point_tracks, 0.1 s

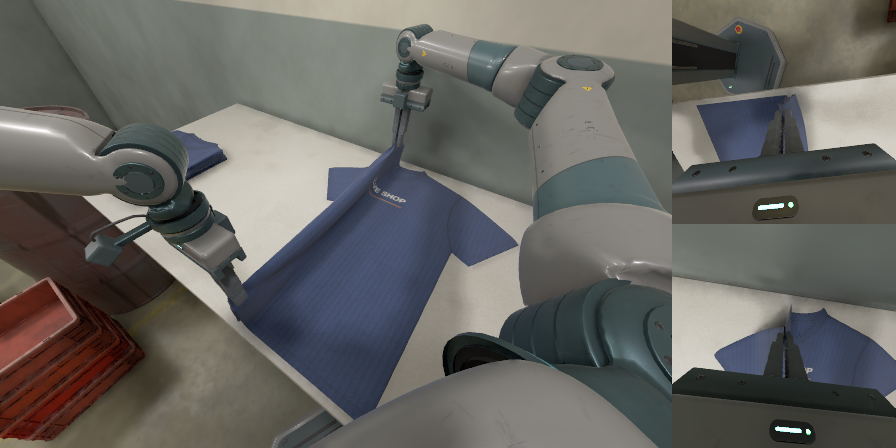R 195 -262 799, 2 65 76, 82 42 -39, 5. L -175 125 445, 11 73 68, -81 -33 48, 4. Base. Head -28 47. Camera 1344, 0 -68 -73
0: (403.4, 102.0, 0.708)
1: (392.8, 139.4, 0.804)
2: (400.0, 141.7, 0.794)
10: (205.0, 248.8, 0.364)
11: (231.6, 290.5, 0.451)
12: (240.2, 296.9, 0.440)
base: (0.000, 0.000, 0.000)
head: (-0.488, 0.819)

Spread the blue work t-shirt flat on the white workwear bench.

0: (412.8, 95.9, 0.684)
1: (401.3, 135.3, 0.779)
2: (408.1, 137.4, 0.770)
10: (207.3, 245.8, 0.341)
11: (236.9, 292.0, 0.425)
12: (244.8, 297.7, 0.415)
